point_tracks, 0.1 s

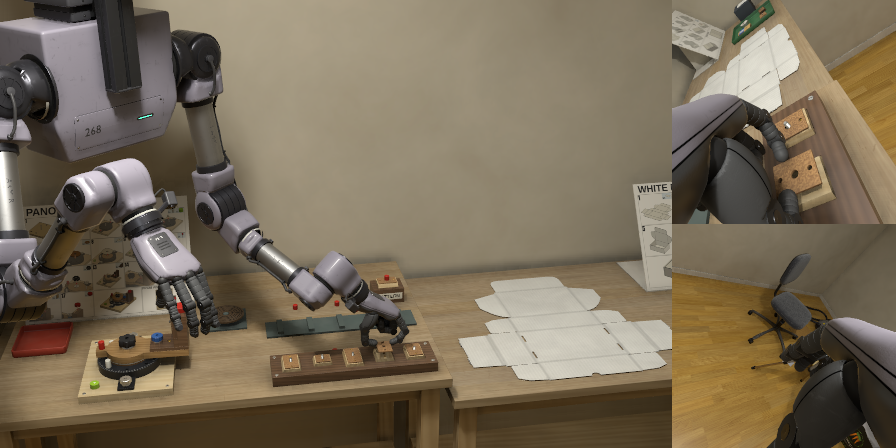R -239 139 1338, 3 92 38, 76 23 -61, 96, tips 15 -12 123, 26 105 124, 5 106 125, -16 106 122, -40 102 103. L 108 274 1917, 3 93 38, -95 13 -27, 15, tips 15 -25 108, 23 -66 110, 5 -45 65, -12 -43 57, -28 -39 52. Base. Camera 1879, -2 -92 -38
0: (176.2, 241.2, 1.292)
1: (160.3, 300.2, 1.373)
2: (208.1, 321.9, 1.303)
3: (0.015, -0.012, 0.123)
4: (0.026, 0.105, 0.124)
5: (0.005, 0.106, 0.125)
6: (-0.016, 0.106, 0.122)
7: (-0.040, 0.102, 0.103)
10: (382.4, 296.9, 1.872)
11: (375.2, 345.6, 1.913)
12: (389.9, 342.9, 1.922)
13: (0.015, -0.025, 0.108)
14: (0.023, -0.066, 0.110)
15: (0.005, -0.045, 0.065)
16: (-0.012, -0.043, 0.057)
17: (-0.028, -0.039, 0.052)
base: (0.000, 0.000, 0.000)

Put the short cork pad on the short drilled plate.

0: (176.1, 241.2, 1.292)
1: (160.3, 300.2, 1.374)
2: (208.0, 321.9, 1.303)
10: (381.8, 299.9, 1.876)
11: (377.7, 348.0, 1.918)
12: (386.1, 346.4, 1.923)
13: (0.015, -0.029, 0.106)
14: (0.022, -0.061, 0.108)
17: (-0.027, -0.039, 0.053)
